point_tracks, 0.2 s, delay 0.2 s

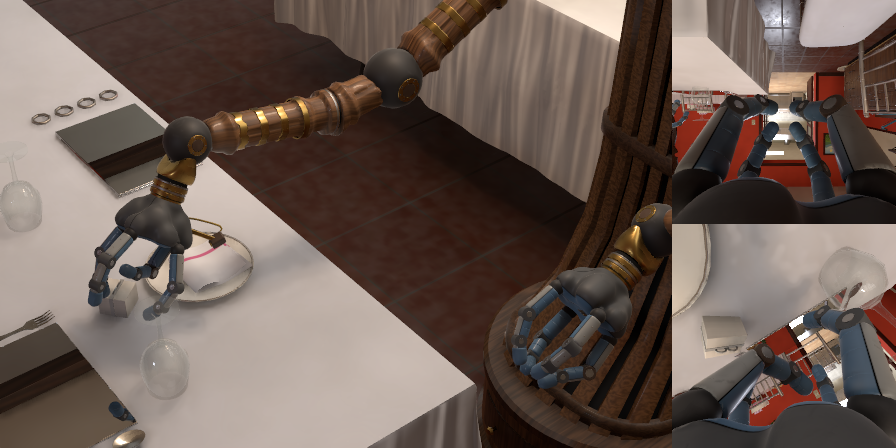R -348 125 1867, -36 93 4, -41 -12 -90, 30, tips 0 34 122, 49 0 179, 0 84 179, -51 -3 179. L 299 213 1671, -68 72 -11, 72 69 10, 30, tips 0 25 179, 25 0 178, 0 -25 179, -25 0 178. Camera 2076, -1 -79 -61
0: (152.0, 231.1, 1.862)
1: (135.2, 299.0, 1.889)
2: (117.7, 297.1, 1.844)
3: (0.000, 0.034, 0.122)
4: (0.049, 0.000, 0.179)
5: (0.000, 0.084, 0.179)
6: (-0.051, -0.003, 0.179)
10: (587.4, 307.0, 1.684)
11: (546.2, 376.9, 1.674)
12: (522.9, 354.2, 1.669)
13: (0.000, 0.025, 0.179)
14: (0.025, 0.000, 0.178)
15: (0.000, -0.025, 0.179)
16: (-0.025, 0.000, 0.178)

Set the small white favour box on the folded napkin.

0: (144.0, 212.1, 1.891)
1: (128.0, 279.3, 1.918)
2: (110.4, 276.9, 1.872)
3: (0.000, 0.034, 0.121)
6: (-0.050, -0.001, 0.179)
10: (587.1, 307.0, 1.684)
11: (546.0, 377.0, 1.674)
12: (522.5, 354.2, 1.669)
15: (0.000, -0.025, 0.178)
